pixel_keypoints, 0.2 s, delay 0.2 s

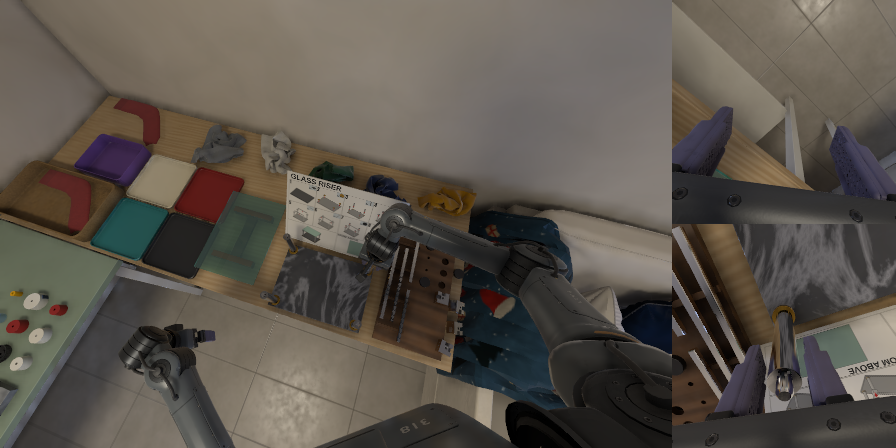R 121 132 851, 0 38 92, -90 -39 16, 38. L -420 349 748, 0 38 92, -96 27 -11, 94. Base. Head -17 68. Camera 987, 0 -38 -92

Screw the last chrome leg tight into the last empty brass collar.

R540542499544557504526557494 L334677500 B500500500
